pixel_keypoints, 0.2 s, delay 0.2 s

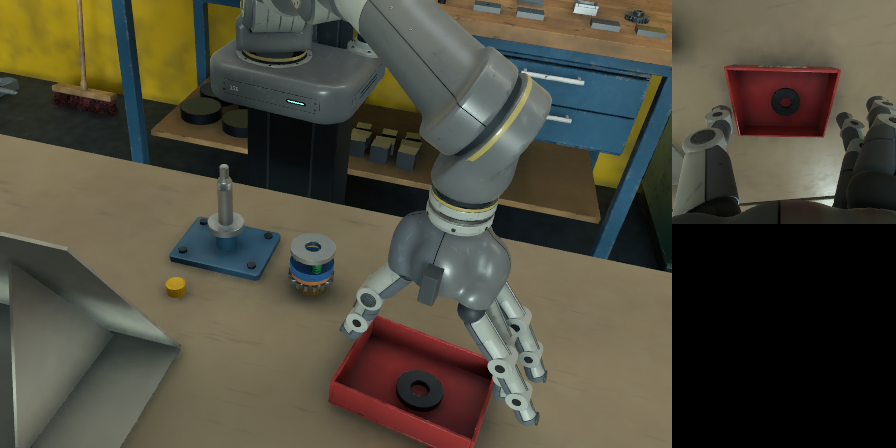R 96 134 665, -8 80 59, 89 32 -32, 148, tips 0 -86 179, 30 111 167, 0 86 180, -30 114 165. Camera 565, 8 -80 -59

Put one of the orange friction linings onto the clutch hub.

R609555500516640501667733499t500497497i500514489m500500498r500509492
